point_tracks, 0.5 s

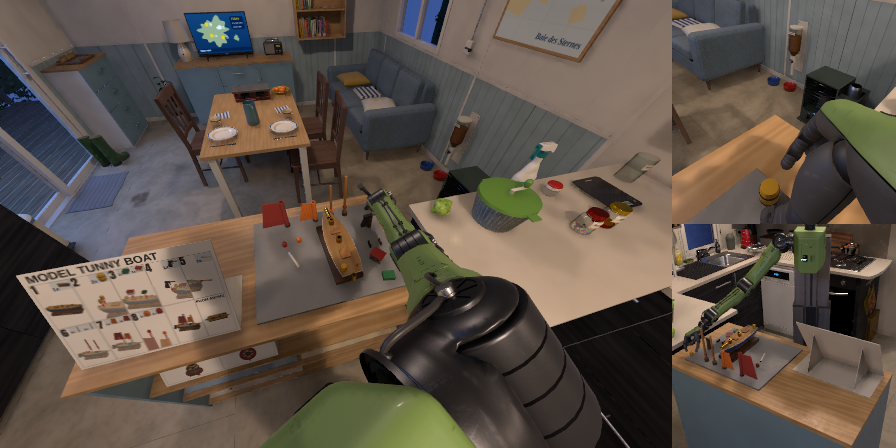R 154 -84 981, -31 30 90, 75 -51 43, 26, tips 15 18 124, 15 75 125, 6 44 74, -10 40 66. Base. Head -37 49. Camera 730, 0 -66 -75
0: (384.2, 192.1, 0.874)
1: (366.6, 206.3, 0.972)
2: (373.7, 201.4, 0.991)
3: (0.015, 0.018, 0.124)
4: (0.015, 0.075, 0.125)
5: (0.006, 0.044, 0.074)
6: (-0.010, 0.040, 0.066)
base: (0.000, 0.000, 0.000)
head: (-0.643, 0.852)

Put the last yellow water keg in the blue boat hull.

0: (382.6, 193.5, 0.890)
1: (365.2, 207.6, 0.987)
2: (371.9, 202.6, 1.007)
head: (-0.641, 0.853)
